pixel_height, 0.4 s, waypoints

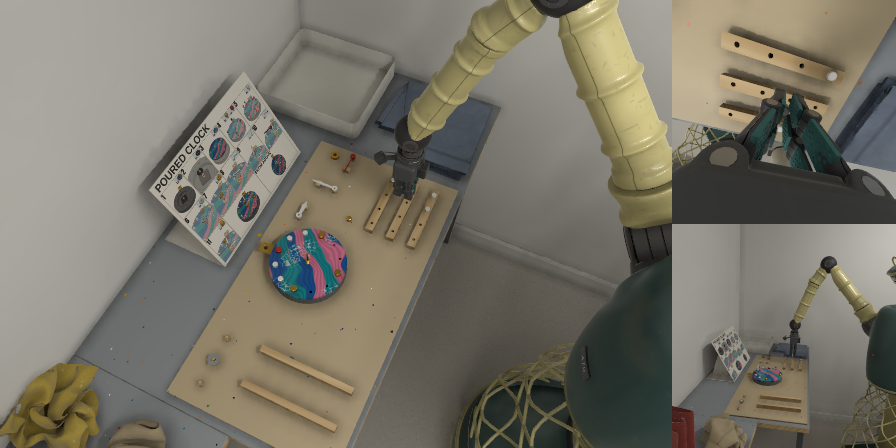R 164 1233 840, 1 100 0, 43 -1 90, 8. Base. Camera 1336, -1 86 51, 100 1 0

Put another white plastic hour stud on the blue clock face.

R355218107500500500492 B500500500
